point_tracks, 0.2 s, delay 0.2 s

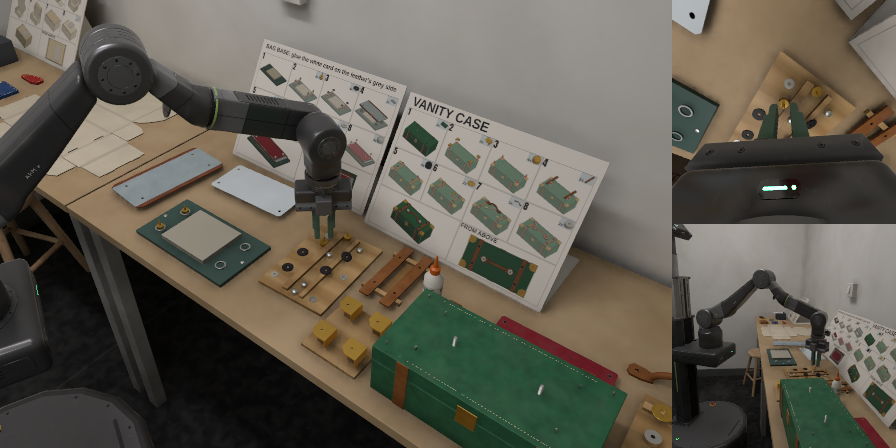R -25 16 1218, 0 77 64, 100 -4 5, 16. Base. Camera 834, 0 -77 -64
0: (321.9, 183.8, 1.142)
1: (314.1, 230.9, 1.217)
2: (331.6, 230.2, 1.219)
base: (0.000, 0.000, 0.000)

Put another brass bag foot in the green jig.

0: (321.7, 189.4, 1.151)
1: (314.0, 235.9, 1.227)
2: (331.3, 235.1, 1.228)
